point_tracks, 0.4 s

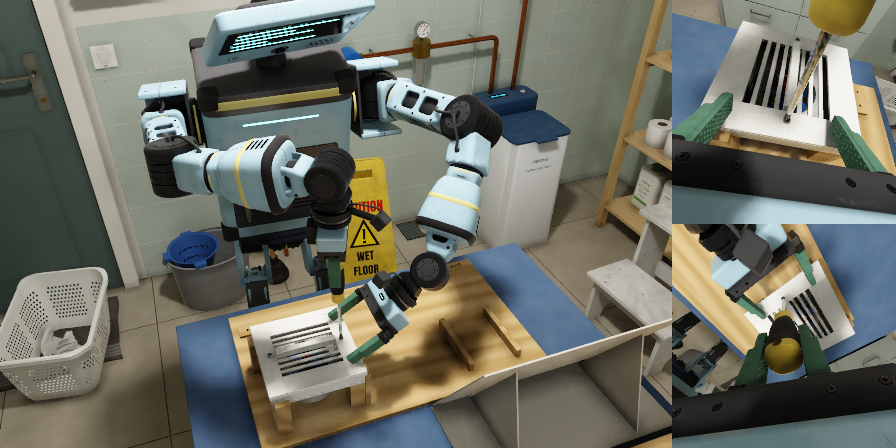R 0 89 1071, 4 80 59, -7 60 -80, 33. L 16 217 1163, -79 60 11, -30 -55 78, 109. Base. Camera 988, -3 -81 -59
0: (331.8, 218.5, 1.000)
1: (336.0, 262.8, 1.092)
2: (333.9, 282.1, 1.050)
10: (392.5, 298.0, 1.149)
11: (333.2, 311.9, 1.213)
12: (354.1, 357.9, 1.113)
base: (0.000, 0.000, 0.000)

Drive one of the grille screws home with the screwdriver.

0: (332.1, 221.5, 1.005)
1: (338.8, 272.1, 1.082)
2: (331.6, 277.9, 1.070)
10: (392.2, 299.8, 1.153)
11: (333.6, 313.7, 1.218)
12: (354.4, 360.0, 1.117)
